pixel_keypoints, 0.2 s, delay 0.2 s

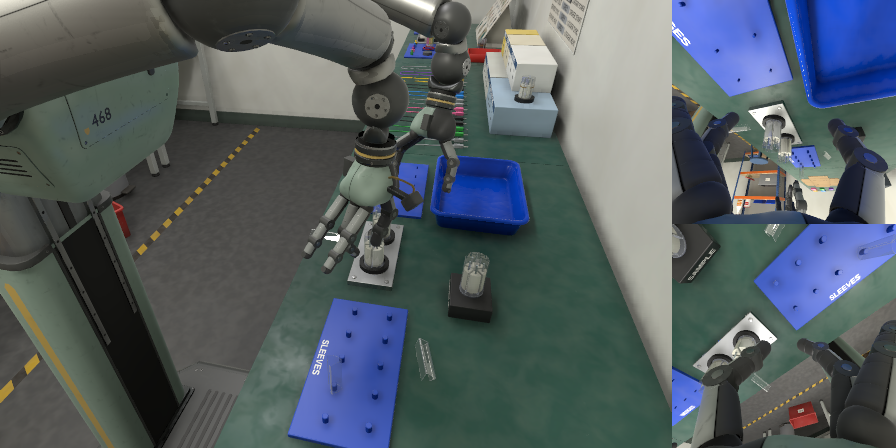R 48 30 700, -5 85 52, -75 31 -58, 30, tips 0 -25 145, 23 102 129, 0 23 147, -23 103 129. L 184 -103 932, -20 93 30, 80 33 -50, 105, tips 0 62 145, 23 -102 129, 0 -61 147, -23 -102 129. Base. Camera 568, -3 -81 -58

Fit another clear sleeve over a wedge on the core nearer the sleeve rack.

R534439468538535466513543483t500500500i500500500m500500500r500500499 L598346500611441498557416502t500500500i500500500m500499500r500500500 B500500500
